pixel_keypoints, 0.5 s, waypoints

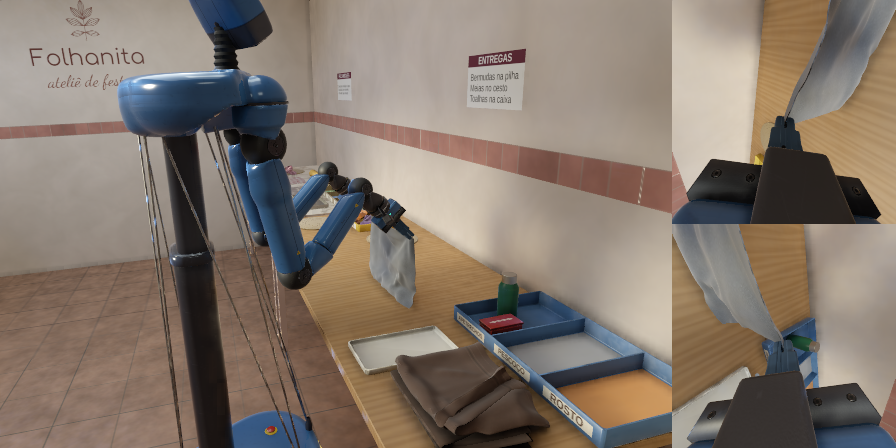R 229 32 1514, 70 60 39, 65 -76 -1, 2. L 127 -58 1838, 70 60 39, -65 76 0, 2. Base. Camera 720, -4 -96 -28

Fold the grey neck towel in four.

R556487510579523509582519509 L519455508539486508540482508 B500500500
